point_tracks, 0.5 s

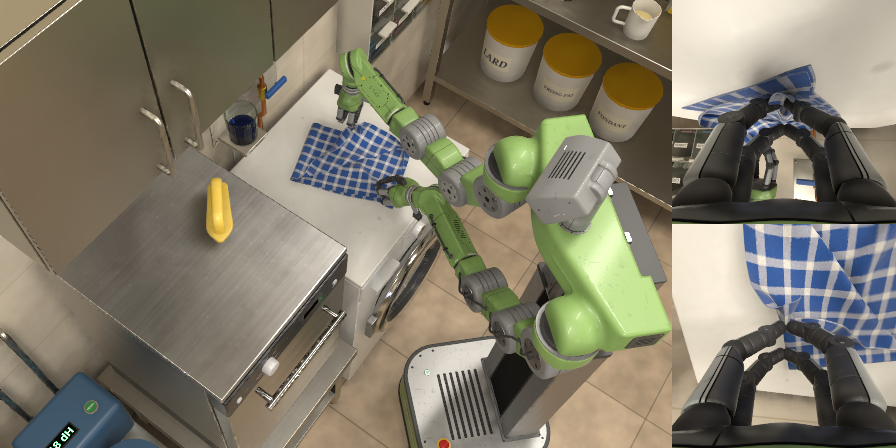R 41 -323 2350, -4 49 87, -41 79 -46, 0, tips 18 -4 147, 18 11 146, -18 5 147, -18 -5 147. L 143 -108 2288, -50 -17 85, -76 55 -34, 0, tips 18 6 148, 18 -10 148, -18 -4 147, -18 6 147. Camera 2802, 3 -50 -87
0: (350.6, 93.4, 2.245)
1: (349.5, 115.8, 2.354)
2: (346.9, 120.5, 2.345)
3: (0.018, -0.004, 0.147)
4: (0.018, 0.011, 0.146)
5: (-0.018, 0.005, 0.147)
6: (-0.018, -0.005, 0.147)
10: (405.9, 192.6, 2.186)
11: (380.1, 188.8, 2.284)
12: (385.1, 185.3, 2.291)
13: (0.018, 0.006, 0.148)
14: (0.018, -0.010, 0.148)
15: (-0.018, -0.004, 0.147)
16: (-0.018, 0.006, 0.147)

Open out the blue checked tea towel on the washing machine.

0: (341.1, 90.1, 2.226)
1: (340.6, 112.7, 2.335)
2: (337.5, 117.3, 2.326)
3: (0.018, 0.019, 0.132)
4: (0.018, -0.022, 0.127)
5: (-0.018, -0.027, 0.125)
6: (-0.018, 0.027, 0.126)
10: (404.9, 199.7, 2.143)
11: (377.7, 193.3, 2.238)
12: (382.8, 189.7, 2.245)
13: (0.019, -0.020, 0.132)
14: (0.018, 0.027, 0.125)
15: (-0.018, 0.030, 0.124)
16: (-0.018, -0.027, 0.125)
